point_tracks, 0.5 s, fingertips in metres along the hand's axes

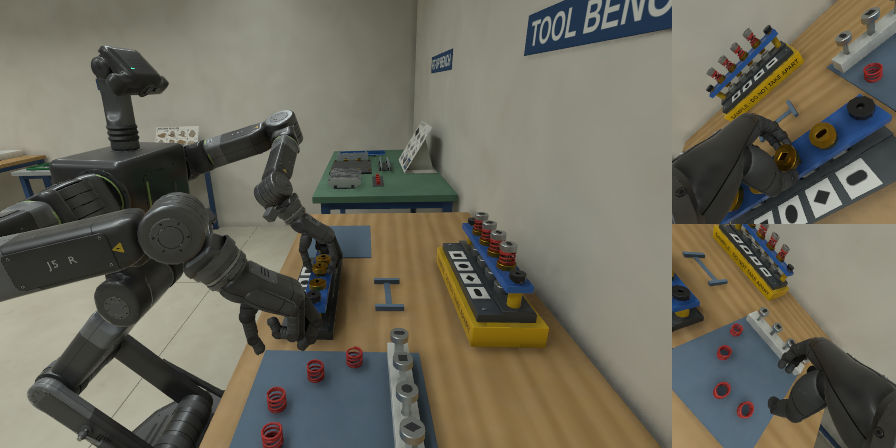R -80 169 530, 4 94 35, 97 -11 20, 44, tips 15 17 124, 24 76 125, 7 76 125, -10 41 67, -21 40 59. L -39 108 918, 4 94 35, -99 0 11, 32, tips 15 -23 124, 24 -70 125, 6 -70 125, -10 -42 56, -22 -42 51. Base. Camera 1359, -4 -94 -35
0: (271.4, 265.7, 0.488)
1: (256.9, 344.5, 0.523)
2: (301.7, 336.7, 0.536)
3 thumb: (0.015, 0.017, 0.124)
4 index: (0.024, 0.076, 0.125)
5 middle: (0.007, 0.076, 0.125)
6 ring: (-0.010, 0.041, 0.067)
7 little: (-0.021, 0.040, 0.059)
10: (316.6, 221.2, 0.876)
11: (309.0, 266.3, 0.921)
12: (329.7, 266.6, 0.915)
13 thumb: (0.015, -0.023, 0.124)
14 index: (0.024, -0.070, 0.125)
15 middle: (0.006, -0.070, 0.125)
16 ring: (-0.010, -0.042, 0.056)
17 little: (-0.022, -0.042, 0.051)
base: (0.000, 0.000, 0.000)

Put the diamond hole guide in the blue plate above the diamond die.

0: (271.3, 265.7, 0.488)
1: (256.9, 344.6, 0.523)
2: (301.6, 336.8, 0.536)
3 thumb: (0.016, 0.017, 0.124)
5 middle: (0.007, 0.077, 0.125)
10: (316.6, 222.9, 0.877)
11: (308.1, 267.9, 0.922)
12: (330.6, 268.2, 0.915)
13 thumb: (0.016, -0.020, 0.124)
14 index: (0.024, -0.072, 0.125)
15 middle: (0.005, -0.072, 0.125)
16 ring: (-0.010, -0.043, 0.056)
17 little: (-0.021, -0.041, 0.051)
